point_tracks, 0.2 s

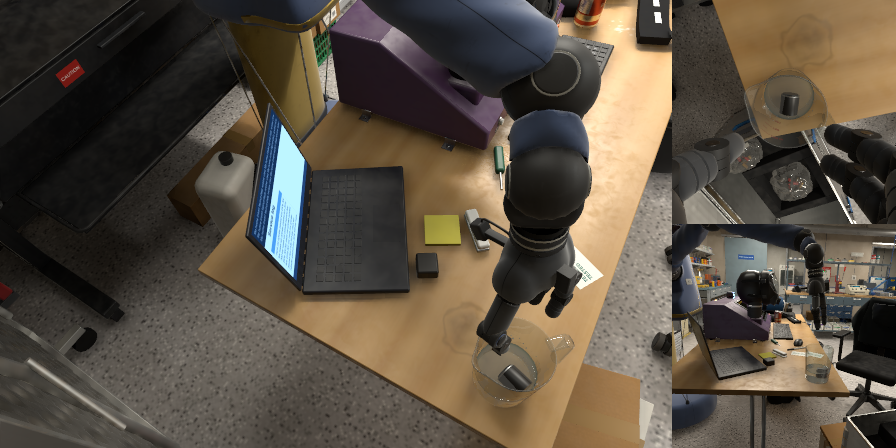R 260 134 655, 20 67 72, 77 -56 31, 71, tips 0 -48 177, 15 46 178, -15 46 178. Camera 899, -12 -55 -82
0: (531.0, 267.4, 0.569)
1: (500.9, 340.4, 0.641)
2: (543.2, 299.5, 0.669)
3: (0.000, -0.048, 0.177)
4: (0.015, 0.046, 0.178)
5: (-0.015, 0.046, 0.178)

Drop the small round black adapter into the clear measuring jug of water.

0: (532.8, 262.4, 0.560)
1: (497.5, 340.6, 0.630)
2: (548.2, 291.9, 0.663)
3: (0.000, -0.056, 0.177)
4: (0.015, 0.054, 0.178)
5: (-0.015, 0.055, 0.178)
